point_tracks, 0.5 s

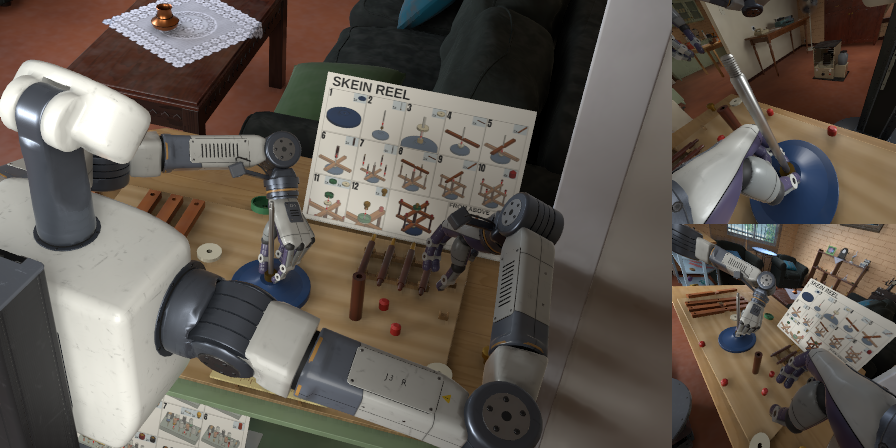R 164 79 1483, -38 76 52, -25 -63 74, 30, tips 14 24 125, 24 69 126, 7 69 125, -10 40 66, -22 39 59. L -119 88 1696, -34 85 40, -61 -53 59, 7, tips 22 -32 124, 15 -62 125, 7 -45 63, -10 -42 57, -22 -41 51. Base. Camera 1928, 6 -77 -64
0: (470.6, 215.0, 1.420)
1: (441.8, 282.7, 1.464)
2: (431.4, 262.0, 1.501)
3: (0.014, 0.024, 0.125)
4: (0.024, 0.069, 0.126)
5: (0.007, 0.069, 0.125)
6: (-0.010, 0.040, 0.066)
7: (-0.022, 0.039, 0.059)
10: (291.7, 215.5, 1.648)
11: (266.5, 266.9, 1.704)
12: (274.9, 275.1, 1.688)
13: (0.022, -0.032, 0.124)
14: (0.015, -0.062, 0.125)
15: (0.007, -0.045, 0.063)
16: (-0.010, -0.042, 0.057)
17: (-0.022, -0.041, 0.051)
base: (0.000, 0.000, 0.000)

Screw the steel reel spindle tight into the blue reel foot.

0: (470.7, 215.2, 1.420)
1: (441.9, 282.8, 1.464)
2: (431.5, 262.0, 1.501)
3: (0.015, 0.025, 0.125)
4: (0.024, 0.070, 0.125)
7: (-0.021, 0.039, 0.060)
10: (294.8, 218.4, 1.639)
11: (268.9, 266.8, 1.702)
12: (272.7, 273.8, 1.688)
13: (0.015, -0.063, 0.110)
14: (0.022, -0.032, 0.110)
16: (-0.010, -0.043, 0.056)
17: (-0.021, -0.040, 0.052)
